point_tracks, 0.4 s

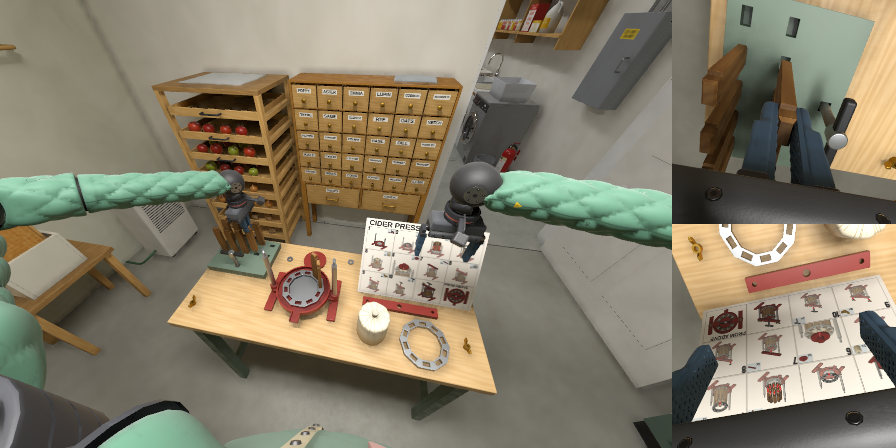R 275 77 583, 0 74 67, -99 -11 13, 110. L -354 16 894, 0 74 67, -20 66 -72, 11. Camera 802, 0 -74 -67
0: (457.3, 217.6, 0.503)
1: (467.0, 255.9, 0.575)
2: (414.8, 249.4, 0.591)
10: (237.4, 203.0, 0.813)
11: (244.4, 229.7, 0.883)
12: (248.1, 224.4, 0.905)

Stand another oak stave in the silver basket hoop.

0: (457.0, 217.5, 0.503)
1: (466.7, 255.8, 0.575)
2: (414.6, 249.2, 0.592)
10: (234.8, 195.5, 0.790)
11: (242.6, 222.5, 0.864)
12: (245.7, 219.3, 0.878)
